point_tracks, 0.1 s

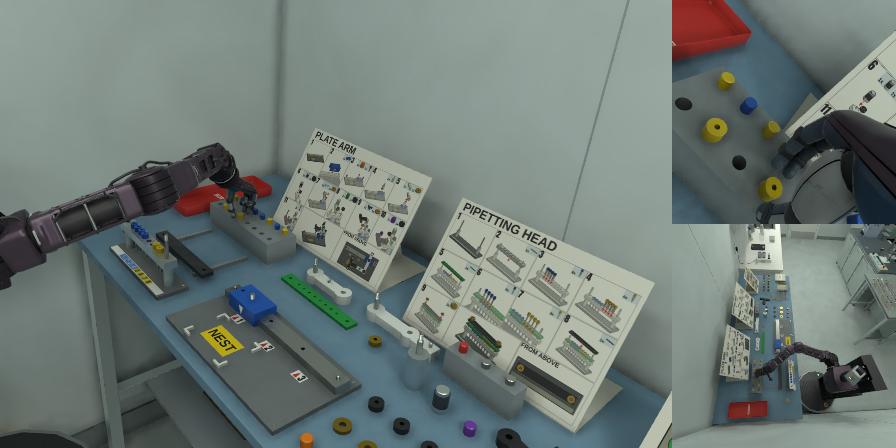R -253 -33 1611, -7 89 45, 67 -29 68, 28, tips 12 18 104, 20 59 105, 5 59 105, -8 33 55, -18 33 50. Base. Camera 800, 7 -89 -45
0: (239.2, 168.1, 1.557)
1: (231.8, 212.9, 1.595)
2: (246.0, 207.8, 1.628)
3: (0.012, 0.018, 0.104)
4: (0.020, 0.059, 0.105)
5: (0.005, 0.059, 0.105)
6: (-0.008, 0.033, 0.055)
7: (-0.018, 0.033, 0.050)
base: (0.000, 0.000, 0.000)

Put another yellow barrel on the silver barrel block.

0: (239.0, 170.6, 1.559)
1: (231.9, 215.3, 1.598)
2: (246.3, 210.1, 1.631)
3: (0.012, 0.019, 0.104)
